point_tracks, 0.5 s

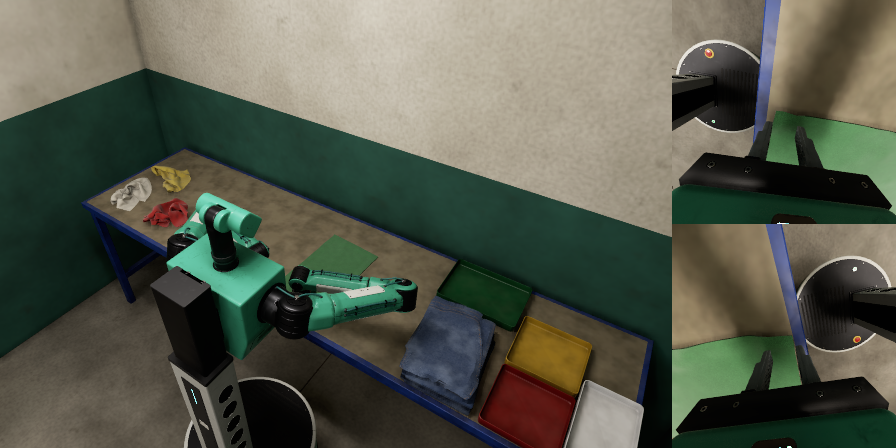R -123 353 1822, 3 75 66, -62 54 -57, 35. L -294 270 1924, 4 75 66, 57 -56 60, 34. Base. Camera 1470, 0 -78 -63
0: (301.1, 293.1, 1.742)
1: (308.2, 308.4, 1.838)
2: (299.1, 317.4, 1.806)
10: (259.8, 268.3, 1.844)
11: (268.4, 283.8, 1.940)
12: (259.7, 292.3, 1.907)
base: (0.000, 0.000, 0.000)

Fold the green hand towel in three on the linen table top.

0: (300.5, 297.0, 1.755)
1: (307.4, 312.1, 1.850)
2: (299.3, 320.7, 1.821)
10: (260.5, 272.6, 1.855)
11: (268.7, 288.1, 1.950)
12: (260.4, 295.8, 1.921)
